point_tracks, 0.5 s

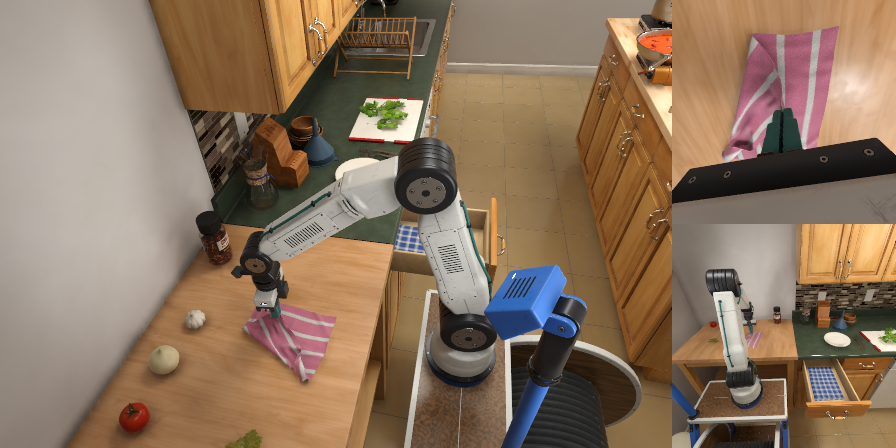R -160 234 1178, 8 74 66, 12 -67 73, 2. Camera 1924, -8 -75 -66
0: (266.9, 281.4, 1.098)
1: (274.1, 314.3, 1.170)
2: (275.9, 307.6, 1.186)

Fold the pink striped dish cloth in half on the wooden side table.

0: (266.5, 276.4, 1.115)
1: (274.1, 309.0, 1.186)
2: (275.1, 303.0, 1.201)
